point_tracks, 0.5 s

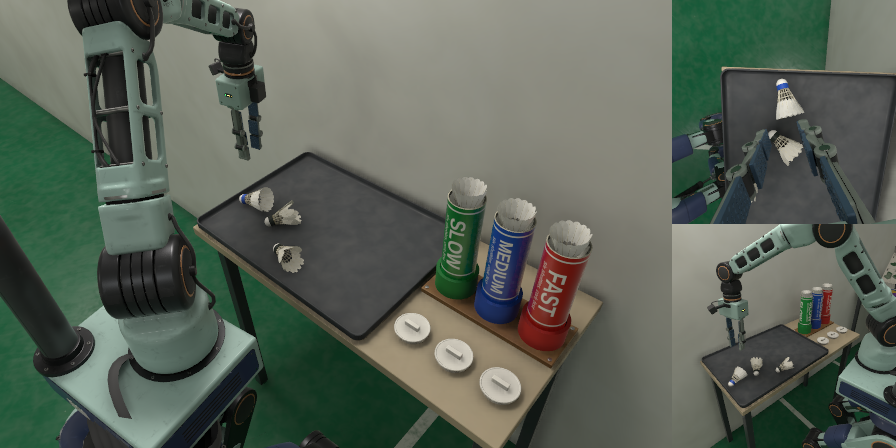R -200 -182 1207, 1 74 68, 44 -61 66, 38. Camera 845, -6 -75 -66
0: (242.3, 98.0, 1.126)
1: (241.9, 150.9, 1.188)
2: (255.5, 138.2, 1.226)

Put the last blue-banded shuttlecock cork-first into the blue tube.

0: (235.6, 125.3, 1.198)
1: (230.4, 172.0, 1.264)
2: (243.7, 159.4, 1.302)
